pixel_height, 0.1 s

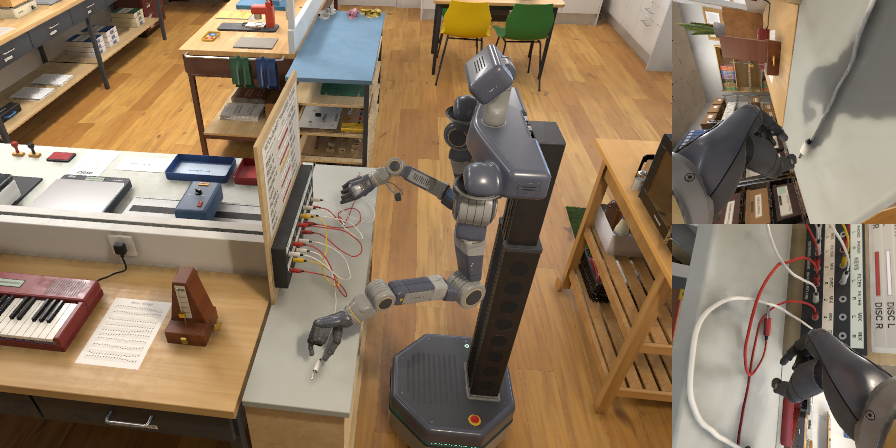R 32 1172 1679, -55 71 44, -69 -9 -72, 13, tips 15 27 124, 15 67 126, 6 44 74, -10 40 66, -21 39 59. L -55 1174 939, -31 70 -64, 94 11 -33, 13, tips 15 -27 124, 15 -66 125, 7 -44 75, -10 -40 66, -22 -39 59. Base. Camera 1222, 0 61 79, 100 1 0

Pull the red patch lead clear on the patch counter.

R341197049498500502500t500500500i500501499m500499500r500500500l500500500 L318353048500500500499t500500499i500500500m500500500r500500499l500500500 B500500500
